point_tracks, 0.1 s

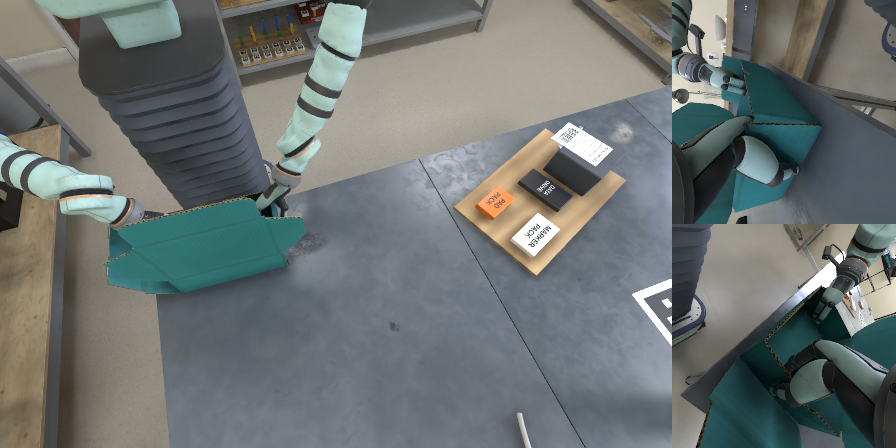R -359 44 758, -12 65 75, 96 -12 26, 0, tips 13 33 104, 17 43 104, 3 42 104. L -135 6 801, 20 82 53, 93 -33 14, 4, tips 13 -29 104, 17 -45 105, 4 -47 102. Base. Camera 1483, -2 -47 -88
0: (157.0, 205.3, 0.668)
1: (166.3, 243.7, 0.755)
2: (176.2, 242.5, 0.760)
3: (0.013, 0.033, 0.104)
4: (0.017, 0.043, 0.104)
5: (0.003, 0.042, 0.104)
10: (260.0, 179.7, 0.737)
11: (281.6, 224.0, 0.803)
12: (271.6, 227.4, 0.799)
13: (0.013, -0.029, 0.104)
14: (0.017, -0.045, 0.105)
15: (0.004, -0.047, 0.102)
base: (0.000, 0.000, 0.000)

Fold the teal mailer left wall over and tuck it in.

0: (158.4, 208.6, 0.671)
1: (167.8, 245.7, 0.760)
2: (177.6, 244.3, 0.765)
3: (0.017, 0.065, 0.085)
4: (0.016, 0.023, 0.093)
5: (0.005, 0.032, 0.099)
10: (260.9, 180.0, 0.742)
11: (281.1, 224.8, 0.806)
12: (272.8, 227.6, 0.803)
13: (0.018, -0.053, 0.093)
14: (0.016, -0.025, 0.095)
15: (0.004, -0.044, 0.101)
